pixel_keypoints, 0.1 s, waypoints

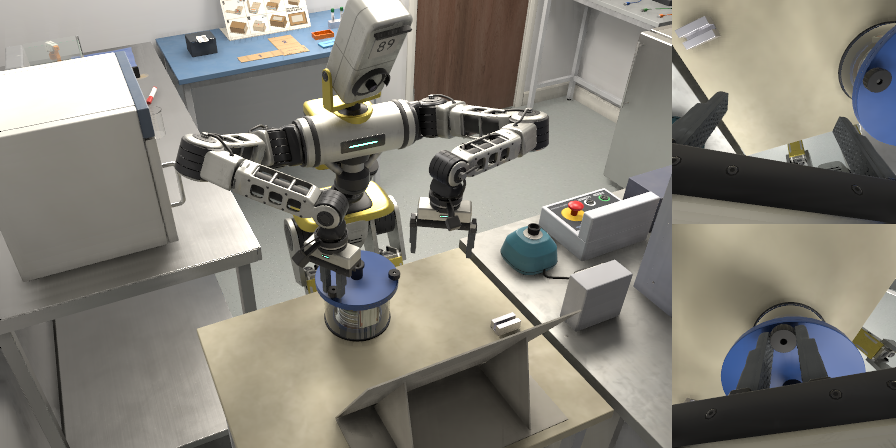R -5 139 1342, 3 81 59, -84 -30 46, 25. L 232 56 1383, 3 80 59, -98 -8 16, 110. Base. Camera 1061, -3 -80 -59

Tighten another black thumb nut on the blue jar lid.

R494532500501604497492589502 L607471499 B500500500
